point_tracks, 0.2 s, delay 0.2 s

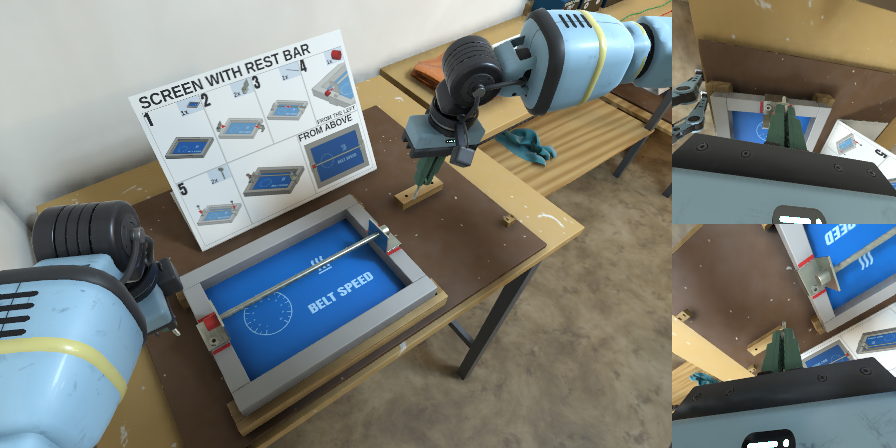R 152 -81 728, -14 59 80, -96 12 -26, 4. L -230 128 566, -1 55 84, -49 -73 47, 3. Base. Camera 1532, -2 -64 -77
0: (447.1, 122.1, 0.632)
1: (428.8, 175.5, 0.731)
2: (416.3, 176.7, 0.725)
10: (128.7, 279.7, 0.466)
11: (161.8, 311.2, 0.572)
12: (166.8, 325.4, 0.561)
base: (0.000, 0.000, 0.000)

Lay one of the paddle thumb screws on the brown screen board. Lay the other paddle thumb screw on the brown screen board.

0: (472.1, 123.9, 0.649)
1: (442.9, 174.1, 0.748)
2: (432.5, 172.0, 0.744)
10: (117.0, 285.0, 0.473)
11: (153.6, 304.7, 0.584)
12: (154.1, 318.8, 0.576)
